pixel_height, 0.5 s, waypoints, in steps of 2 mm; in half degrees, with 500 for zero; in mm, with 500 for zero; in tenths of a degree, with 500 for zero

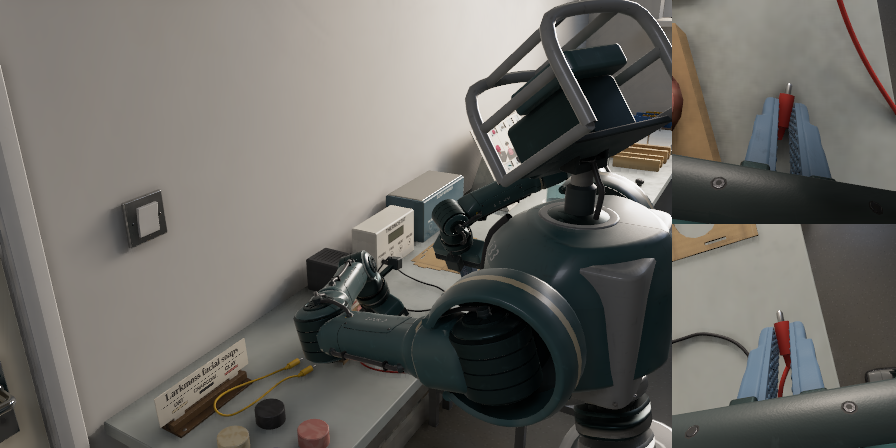R 277 683 1344, 30 86 41, 80 1 -60, 11. L 102 738 1201, 41 87 27, 55 1 -84, 11. Base. Camera 1604, -2 37 93, 100 4 0

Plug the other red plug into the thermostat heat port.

R458242505498447499489 L391288493500435499490 B500500500
